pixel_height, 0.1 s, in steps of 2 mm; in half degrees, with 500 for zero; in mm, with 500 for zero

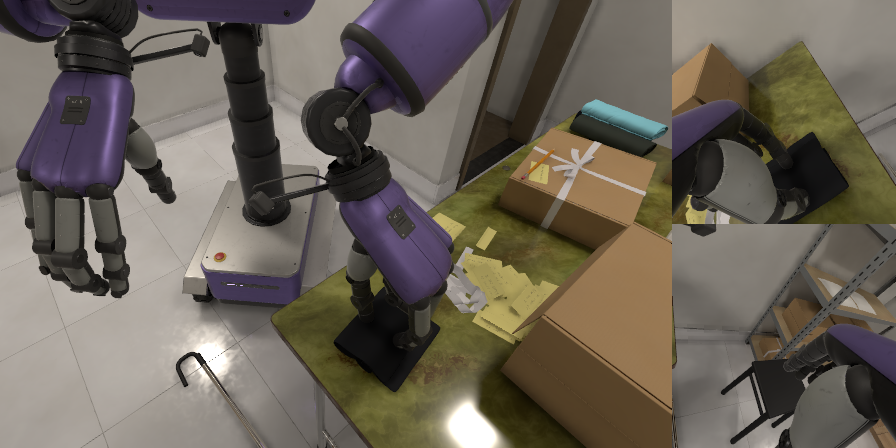R -311 440 417, 0 100 0, -8 0 -100, 168, tips 26 -19 216, 37 182 218, 7 183 219, -22 184 213, -49 181 180. L 84 556 338, -5 100 5, -77 -7 64, 16, tips 37 -61 218, 37 -130 220, 10 -76 130, -17 -71 117, -37 -68 105. Camera 1355, 1 71 71, 100 -1 0

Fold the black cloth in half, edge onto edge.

R140232457t500500500i500500500 L383318396499500500501t500500500i500500500m500500500r500500500l500500500
